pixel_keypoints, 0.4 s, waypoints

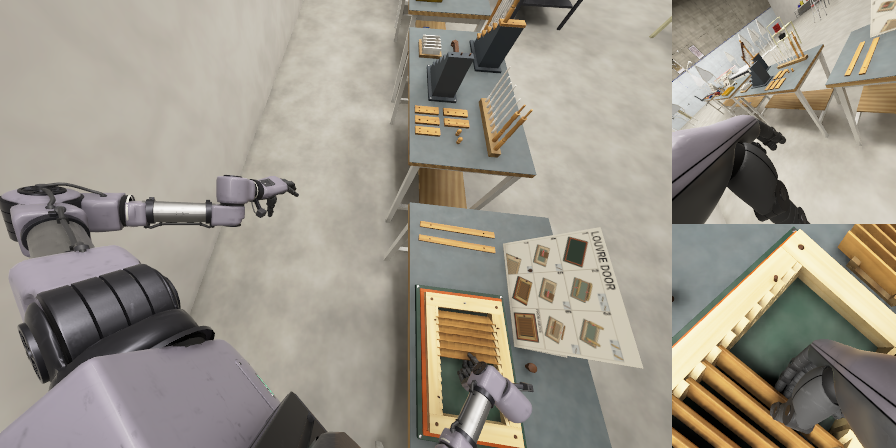R 476 486 800, 8 -35 93, -3 93 36, 14, tips 15 32 124, 22 61 125, 5 61 125, -12 41 62, -27 38 57. L -188 -74 790, 0 40 92, -67 68 -30, 96, tips 15 12 123, 26 -105 124, 5 -106 125, -16 -106 122, -40 -102 103. Base. Camera 954, 0 -40 -92

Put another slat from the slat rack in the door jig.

R664786402644716413640730419t500500500i500501500m500501500r500499504l500500502 L438439500 B500500500
